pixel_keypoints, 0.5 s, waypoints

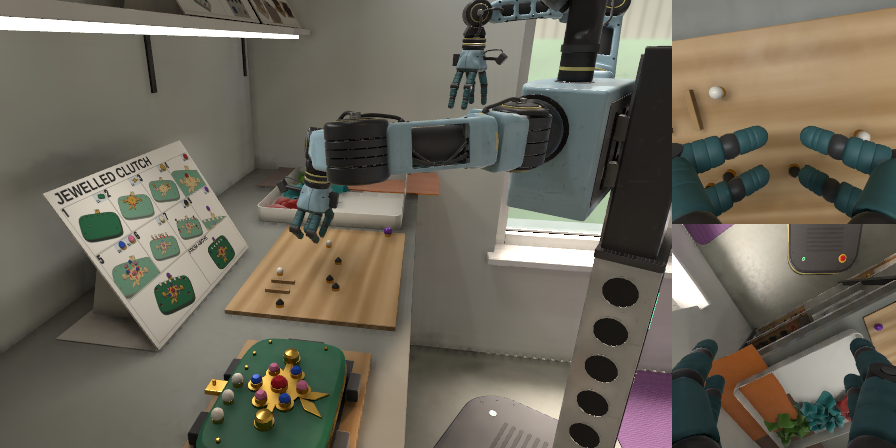R 362 -335 1273, 0 93 36, -62 28 -73, 112, tips 19 -66 131, 19 66 131, -19 66 131, -19 -66 131. L -57 38 1040, -13 91 39, 31 -33 89, 22, tips 19 19 109, 19 -19 109, -19 -19 109, -19 20 109. Base. Camera 476, 0 -93 -36

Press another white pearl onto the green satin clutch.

R635247501640313500620320500 L490454594489517590480525597t500500500i500500500m500500500r500500500 B500500500
